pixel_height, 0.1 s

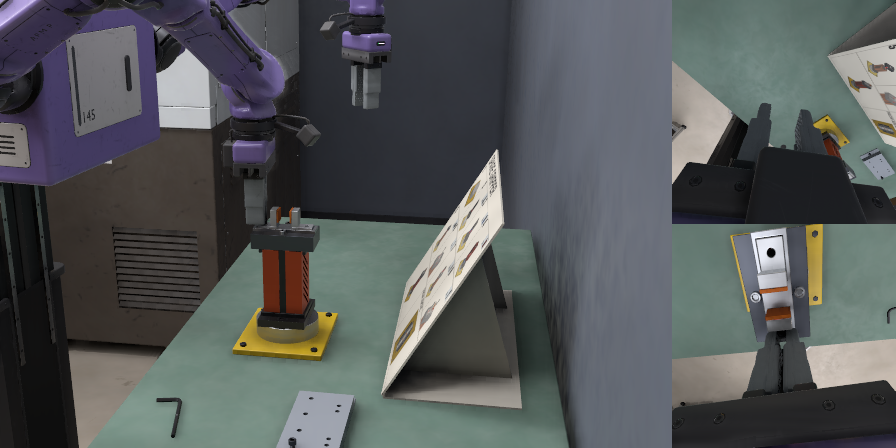R -123 389 1233, 0 100 0, -9 0 -100, 8. L 55 262 1532, 0 100 0, 50 0 -87, 28. Base. Camera 593, 0 31 95, 100 0 0

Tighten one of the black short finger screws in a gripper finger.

R257213203500563500492 L364099331 B500500500
